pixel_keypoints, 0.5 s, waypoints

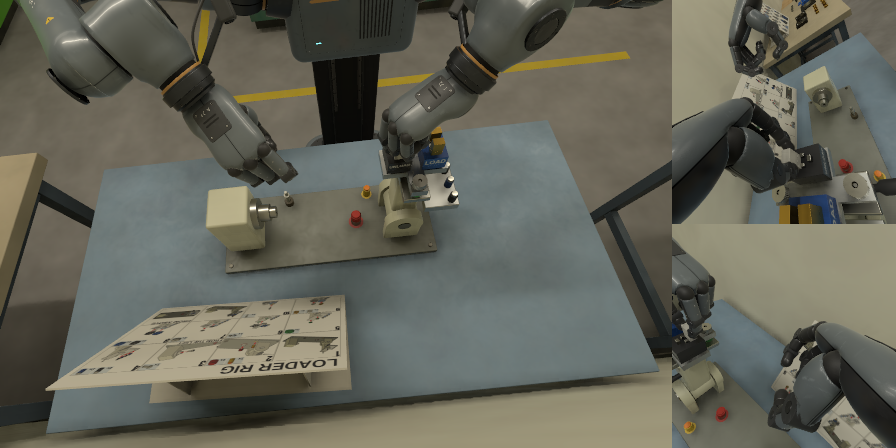R -83 -93 487, 39 21 90, 43 82 -38, 17, tips 17 23 107, 26 69 109, 6 44 75, -13 40 66. L 104 -120 519, 1 41 91, 89 -41 17, 4, tips 17 -31 123, 25 -59 124, 6 -45 64, -14 -43 56. Base. Camera 752, -5 -39 -92

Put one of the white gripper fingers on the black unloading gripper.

R388345499439393498447418501t500500500i500500500m500500499r500500500 L581295495570381495559388497t500500500i500500500m500500500r500500500
